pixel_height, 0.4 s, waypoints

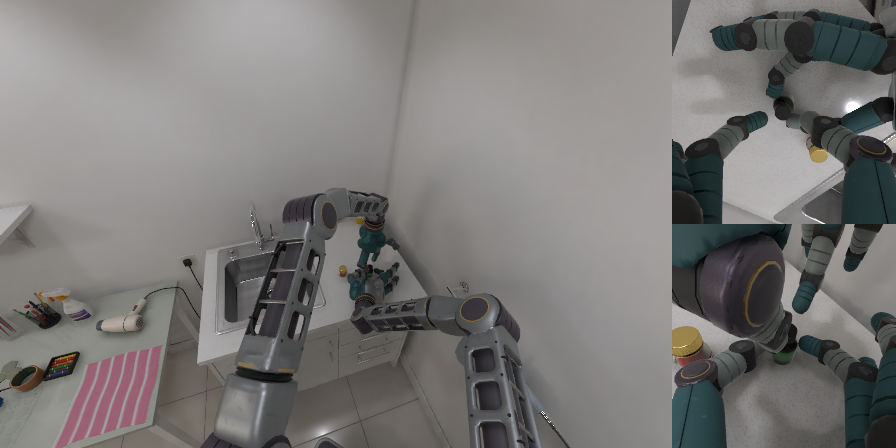R 161 1021 833, 17 34 92, 98 -13 -13, 45, tips 0 -39 232, 37 132 229, 0 34 234, -37 131 229. L 162 961 841, 2 100 3, -58 3 -81, 46, tips 0 38 232, 37 -164 207, 0 -36 234, -37 -164 207. Camera 1057, 0 65 76, 100 0 0

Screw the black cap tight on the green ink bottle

R368271036500500500523t500489500i500531478m500513501r500532478 L369261097500500500499t500500500i500501500m500501500r500500500
